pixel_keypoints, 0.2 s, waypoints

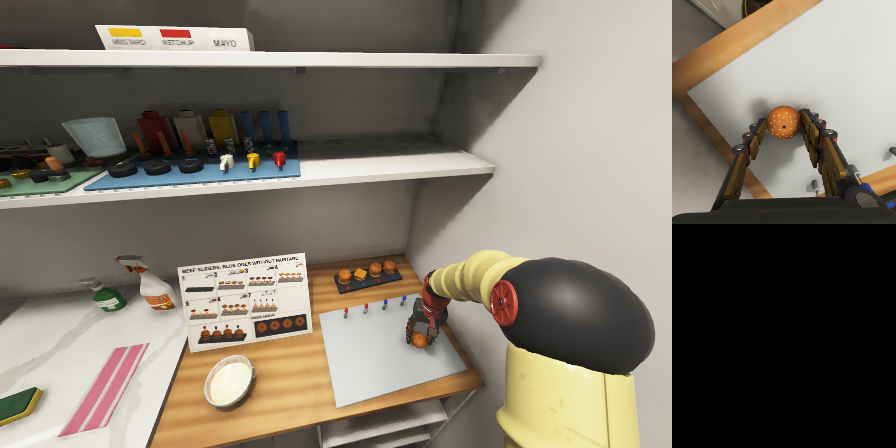R 292 397 784, 0 82 57, -97 -14 20, 55. Base. Camera 807, 0 -82 -57

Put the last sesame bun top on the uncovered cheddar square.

R590625485591659487572653485 B500499500
